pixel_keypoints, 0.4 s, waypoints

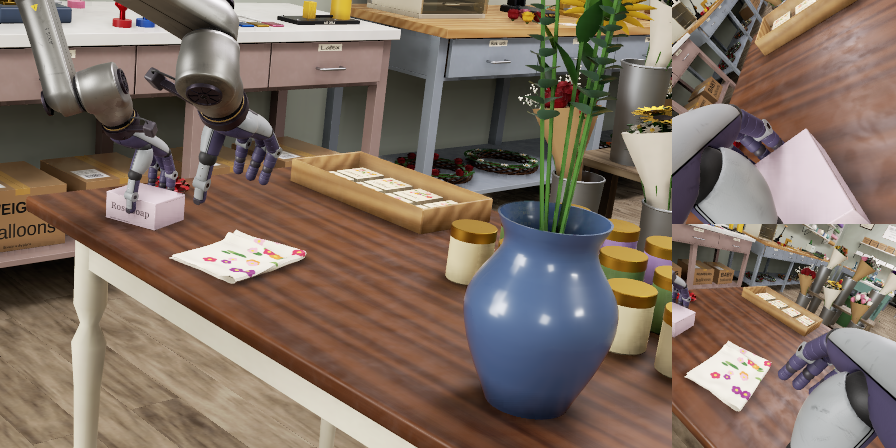R -158 -61 1575, -23 81 54, 52 -37 77, 89, tips 16 -2 137, 27 104 138, 6 105 138, -17 105 134. L -341 -46 2038, -9 95 31, -46 23 -86, 87, tips 16 -1 138, 27 -104 139, 5 -104 138, -17 -103 134. Camera 626, 10 -95 -29

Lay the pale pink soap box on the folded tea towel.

R403324500t499500500i500500500m500500500r500500500 L320329490301434493332419488t500489501i500507501m500503500r500502500
